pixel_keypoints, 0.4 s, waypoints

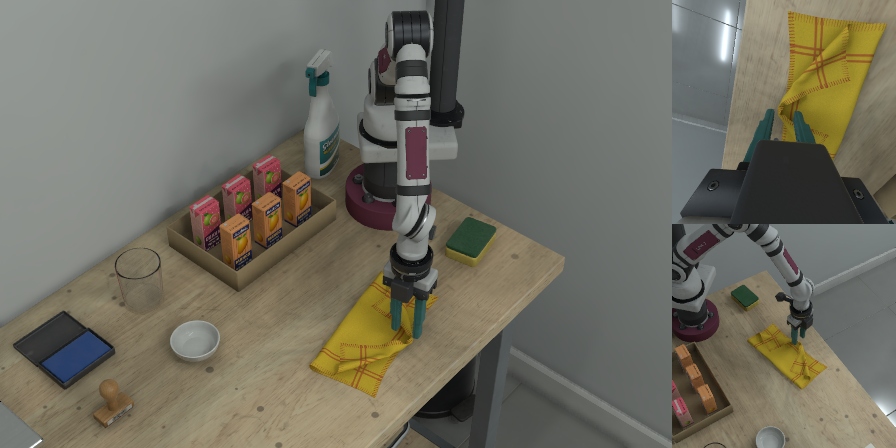R 120 174 1766, 0 75 66, -88 -32 36, 28. Camera 2245, 0 -75 -66

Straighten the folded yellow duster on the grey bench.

R553513513564593516537587510
